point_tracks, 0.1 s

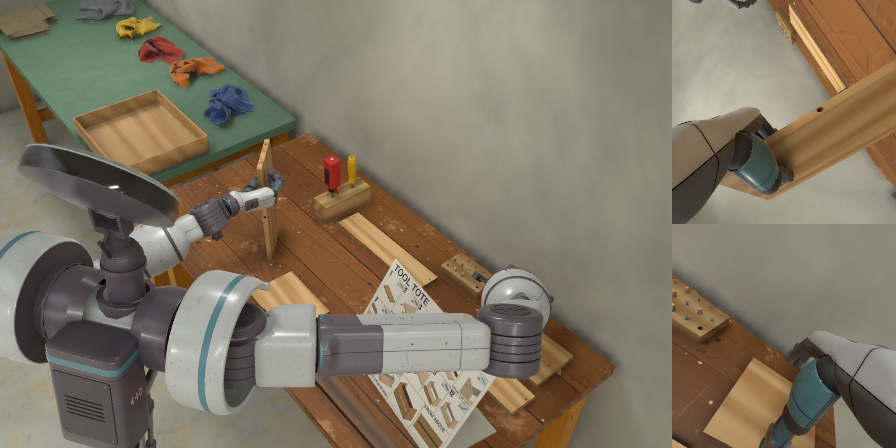R 507 266 1835, 6 79 61, 78 -42 46, 119, tips 21 -16 151, 30 132 152, 6 133 153. L -210 -137 2018, 9 -64 76, -100 -4 9, 8, tips 22 -44 153, 30 -72 155, 7 -73 154. Base. Camera 1500, -1 -75 -66
0: (527.1, 288.7, 1.761)
1: (504.7, 333.4, 1.803)
2: (538.4, 308.7, 1.867)
3: (0.021, -0.016, 0.151)
4: (0.030, 0.132, 0.152)
5: (0.006, 0.133, 0.153)
10: (257.4, 201.7, 1.927)
11: (259.9, 176.9, 2.019)
12: (269.2, 177.2, 2.017)
13: (0.022, -0.044, 0.153)
14: (0.030, -0.072, 0.155)
15: (0.007, -0.073, 0.154)
base: (0.000, 0.000, 0.000)

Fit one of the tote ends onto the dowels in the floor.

0: (527.1, 288.8, 1.761)
1: (504.7, 333.5, 1.803)
2: (538.4, 308.8, 1.867)
3: (0.021, -0.017, 0.151)
4: (0.029, 0.132, 0.152)
10: (257.4, 201.5, 1.926)
11: (261.3, 176.7, 2.019)
12: (267.9, 176.9, 2.017)
13: (0.031, -0.089, 0.130)
14: (0.029, -0.037, 0.137)
15: (0.007, -0.058, 0.147)
